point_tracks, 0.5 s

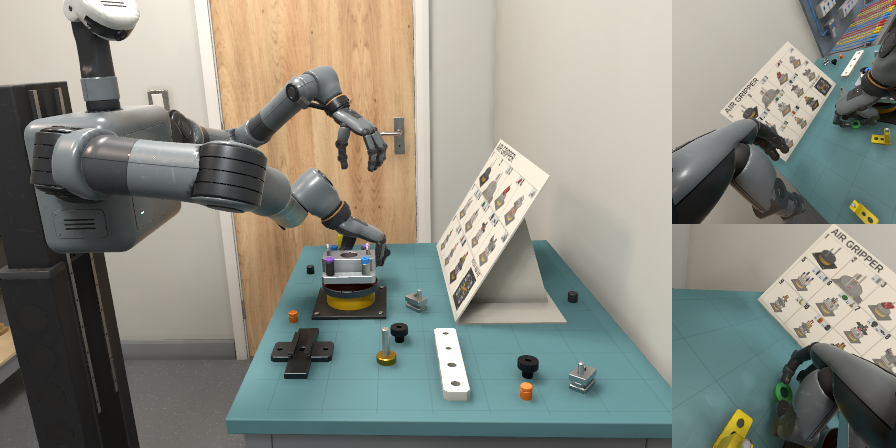R 66 101 1204, 7 96 28, 98 -11 14, 10, tips 17 27 107, 25 64 109, 6 44 64, -13 41 57. L 55 -145 1353, 5 96 28, -86 -10 50, 60, tips 17 -8 124, 27 -84 125, 6 -85 125, -16 -85 121. Base. Camera 467, -6 -96 -28
0: (363.0, 216.2, 1.171)
1: (359.0, 270.7, 1.202)
2: (372.7, 269.0, 1.207)
3: (0.017, 0.027, 0.107)
4: (0.025, 0.064, 0.109)
5: (0.006, 0.044, 0.064)
6: (-0.013, 0.041, 0.057)
10: (355.4, 112.6, 1.320)
11: (343.3, 162.3, 1.373)
12: (372.3, 163.6, 1.333)
13: (0.017, -0.008, 0.124)
14: (0.027, -0.084, 0.125)
15: (0.006, -0.085, 0.125)
16: (-0.016, -0.085, 0.121)
base: (0.000, 0.000, 0.000)

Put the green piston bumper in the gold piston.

0: (362.0, 170.3, 1.101)
1: (360.0, 229.1, 1.134)
2: (369.6, 228.0, 1.137)
3: (0.018, 0.033, 0.105)
4: (0.025, 0.055, 0.105)
5: (0.006, 0.045, 0.064)
10: (355.3, 112.3, 1.320)
11: (343.3, 162.0, 1.372)
12: (372.2, 163.3, 1.333)
13: (0.017, -0.009, 0.124)
14: (0.027, -0.085, 0.125)
